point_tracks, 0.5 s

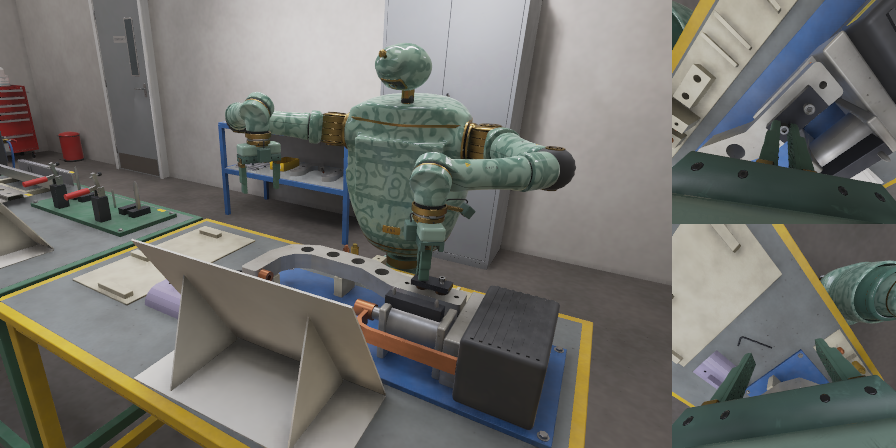R -212 -105 1207, -2 93 36, 84 -18 51, 84. L 183 102 906, -2 93 36, 1 36 -93, 12. Base. Camera 545, 2 -93 -36
0: (257.6, 142.8, 1.164)
1: (242.0, 188.1, 1.181)
2: (276.5, 183.1, 1.233)
10: (427.1, 218.0, 0.862)
11: (423.2, 275.0, 0.891)
12: (420.2, 267.8, 0.921)
base: (0.000, 0.000, 0.000)

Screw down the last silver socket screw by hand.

0: (257.7, 142.7, 1.164)
1: (242.1, 188.0, 1.181)
2: (276.6, 183.1, 1.233)
10: (427.2, 216.2, 0.861)
11: (424.1, 275.1, 0.882)
12: (419.6, 264.7, 0.926)
